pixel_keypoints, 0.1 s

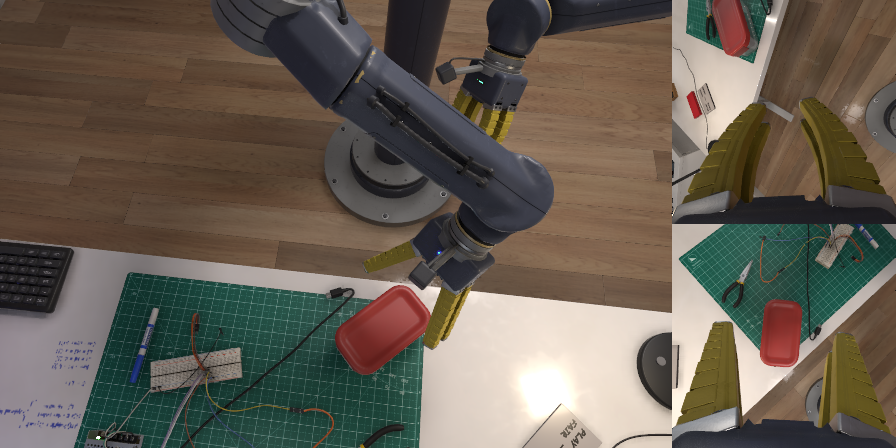R 98 118 684, -44 64 63, -59 -73 33, 110. L 229 -127 813, -22 80 55, -35 -59 72, 41. Camera 882, -2 -39 -92

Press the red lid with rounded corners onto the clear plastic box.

done
